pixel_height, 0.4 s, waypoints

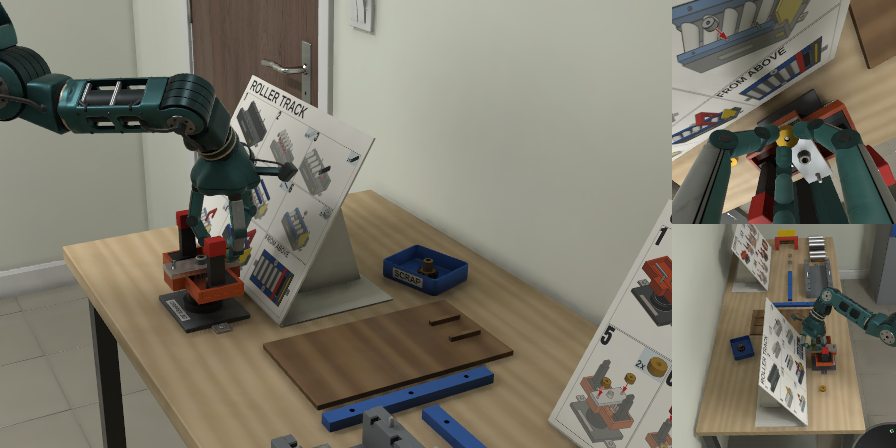R -154 553 1246, 0 100 0, -56 0 -83, 17, tips 0 -14 151, 18 10 151, -13 8 151. Base. Camera 646, 0 38 92, 100 -1 0

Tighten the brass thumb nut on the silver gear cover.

R227245094500504500486t500499500i499500500m501500500 B500500500
